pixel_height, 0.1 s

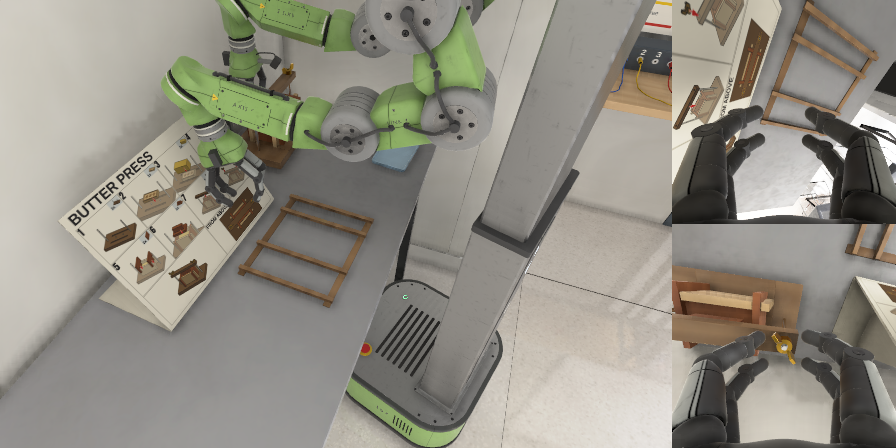R -215 641 1011, 0 100 0, -20 0 -98, 39, tips 18 -28 147, 18 27 146, -18 28 146, -18 -27 147. L -194 659 694, 26 96 -10, 97 -26 -2, 46, tips 18 30 146, 18 -31 147, -18 -31 146, -18 31 146. Base. Camera 819, 0 74 68, 100 0 0

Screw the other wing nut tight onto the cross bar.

R250098192500500500501t500500500i500500500m500500500r500500500 L243193160500500500501t500500500i500499499m500500500r500500500
